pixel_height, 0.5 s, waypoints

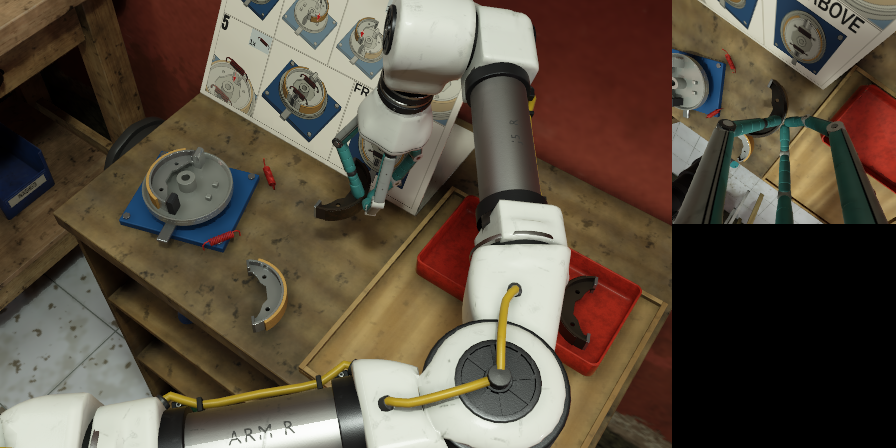R 41 751 596, -15 98 10, 83 18 -53, 3, tips 0 -11 200, 5 4 199, -5 4 198. Base. Camera 858, 0 81 59, 100 0 0

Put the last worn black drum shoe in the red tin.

R498235092500526500497t500514495i496489497m503490497 B500500500
